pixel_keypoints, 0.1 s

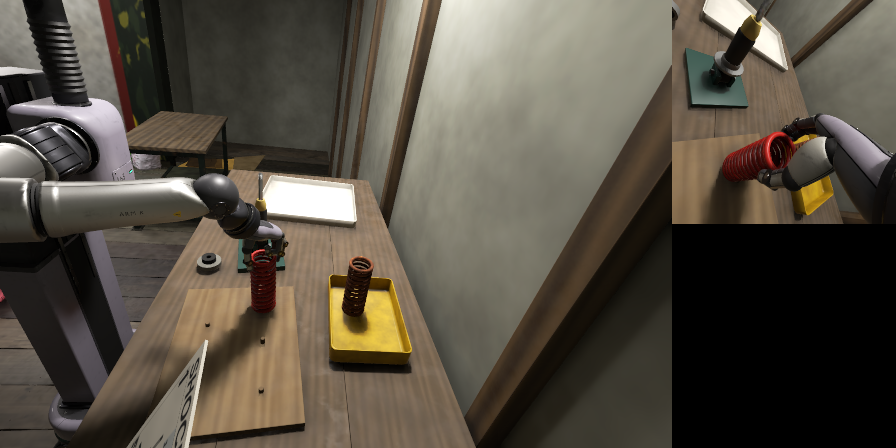R -148 74 638, -12 86 50, 68 -30 67, 46, tips 13 10 105, 20 69 105, 5 69 105, -9 34 54. Base. Camera 539, 12 -86 -50

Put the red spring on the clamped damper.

R426444462416533473437520459t502534491i498482497m500483495r500500499
